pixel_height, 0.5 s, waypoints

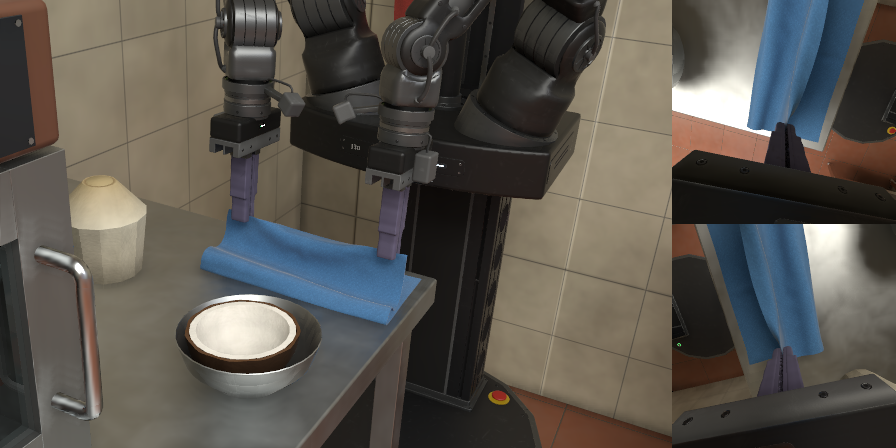R -106 462 1031, -3 100 -5, -43 -6 -90, 2. L 96 461 934, -4 99 -9, 43 10 90, 2. Camera 532, 2 42 91, 100 -6 0

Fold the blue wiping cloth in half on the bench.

R257225029506500497498 L397261030511500496498
